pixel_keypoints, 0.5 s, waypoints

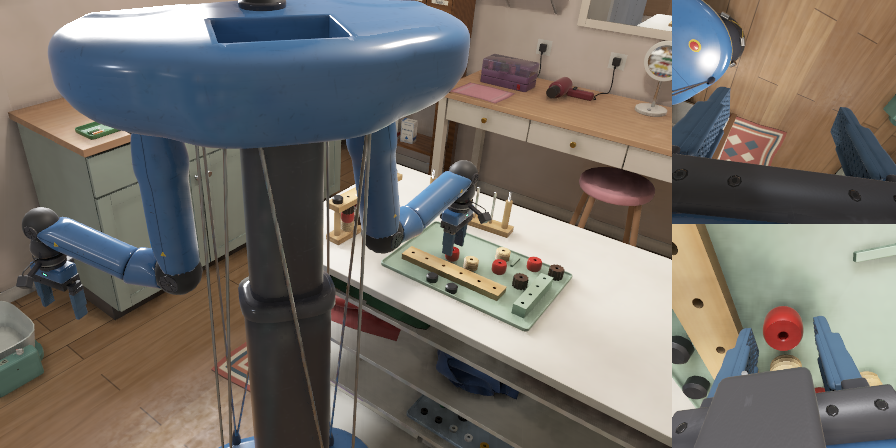R 330 61 1686, -2 86 52, 63 -39 67, 54. L -638 192 1407, -2 85 52, -90 -23 36, 94. Base. Camera 1768, 2 -85 -52

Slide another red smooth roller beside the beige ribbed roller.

R620486506 L218558500 B500500500
